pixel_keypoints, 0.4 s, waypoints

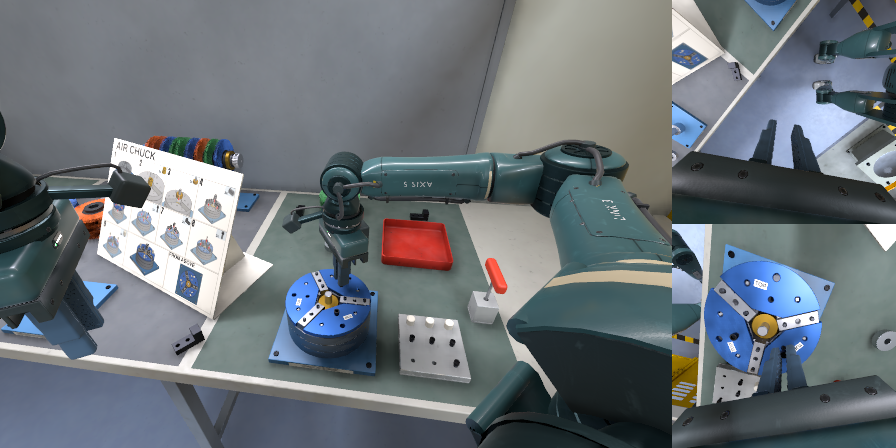R 10 99 585, 0 82 57, -38 -53 76, 8. L -248 106 301, 0 82 57, 37 53 -76, 22. Base. Head -37 34. Camera 517, 0 -82 -57

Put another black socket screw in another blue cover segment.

R505506512506586515502577504 L179511504244685502254634502 B500500500 E502500
